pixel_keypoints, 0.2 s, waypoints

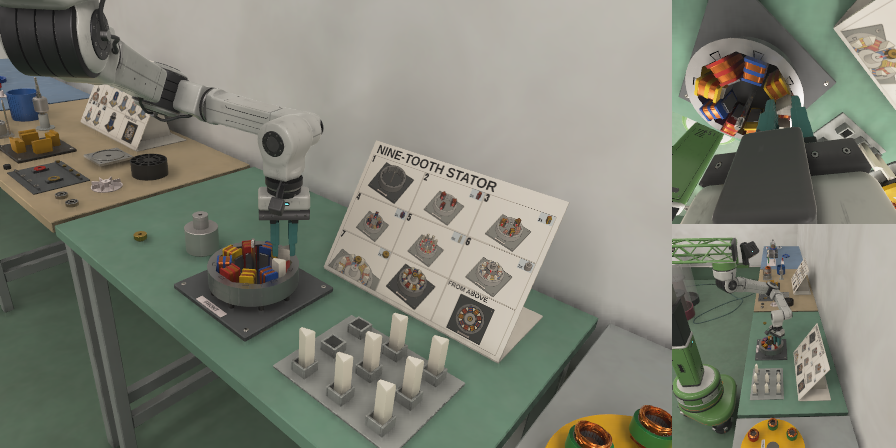R -103 47 1025, -5 89 46, 99 -1 14, 22. Base. Camera 616, 5 -89 -46

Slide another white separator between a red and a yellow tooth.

R447456503442538505453538501 B500501500
